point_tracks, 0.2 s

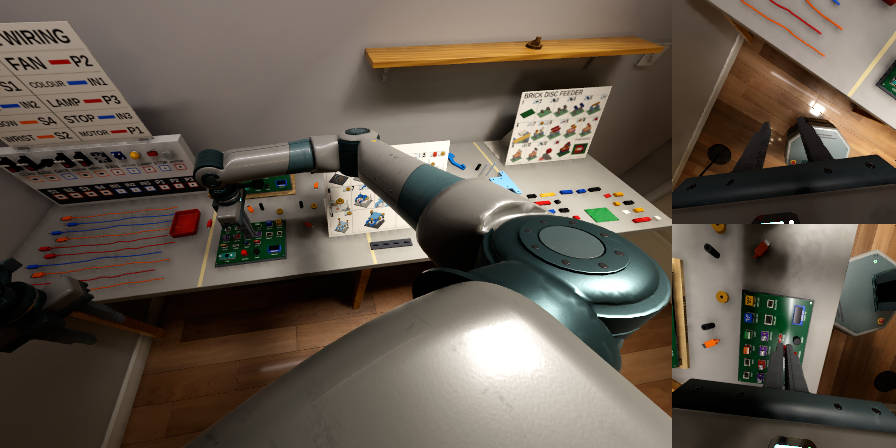R -277 29 718, 1 59 81, 13 80 -59, 4. L -543 243 524, -1 58 81, 66 -60 44, 50. Base. Head -33 54. Camera 695, 0 -59 -81
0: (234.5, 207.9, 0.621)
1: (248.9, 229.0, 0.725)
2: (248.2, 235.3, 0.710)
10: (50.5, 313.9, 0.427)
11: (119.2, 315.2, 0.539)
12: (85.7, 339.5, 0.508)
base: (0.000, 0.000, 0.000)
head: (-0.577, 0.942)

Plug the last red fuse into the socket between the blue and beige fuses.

0: (215.1, 212.8, 0.633)
1: (231.4, 233.1, 0.736)
2: (230.6, 238.3, 0.724)
10: (50.5, 313.8, 0.427)
11: (119.3, 315.2, 0.539)
12: (85.7, 339.4, 0.508)
